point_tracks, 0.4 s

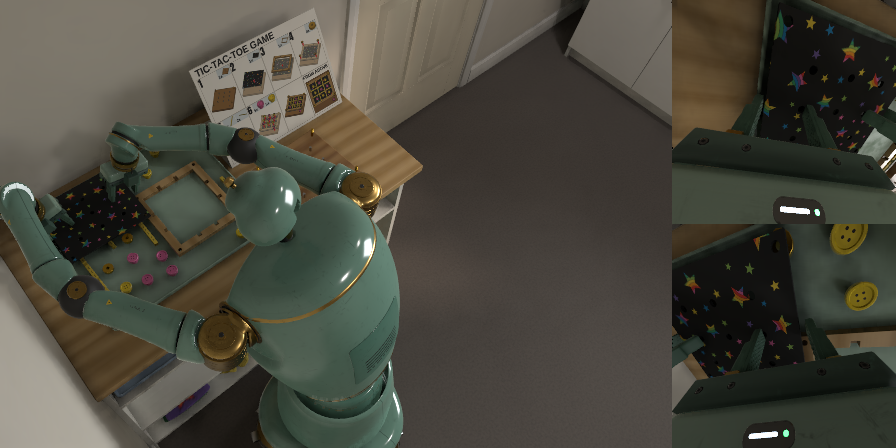R -575 -86 1604, -30 58 76, 70 -41 58, 57. L -716 13 1530, 6 31 95, 76 -63 16, 56. Base. Camera 1386, 5 -53 -85
0: (123.5, 162.0, 1.512)
1: (109.2, 196.5, 1.581)
2: (135.2, 185.7, 1.626)
10: (32.0, 212.7, 1.416)
11: (69.7, 218.7, 1.536)
12: (45.1, 237.3, 1.524)
base: (0.000, 0.000, 0.000)

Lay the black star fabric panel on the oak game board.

0: (122.8, 162.6, 1.511)
1: (108.5, 197.1, 1.580)
2: (134.5, 186.2, 1.625)
10: (32.3, 213.2, 1.419)
11: (69.9, 219.2, 1.539)
12: (45.3, 237.7, 1.527)
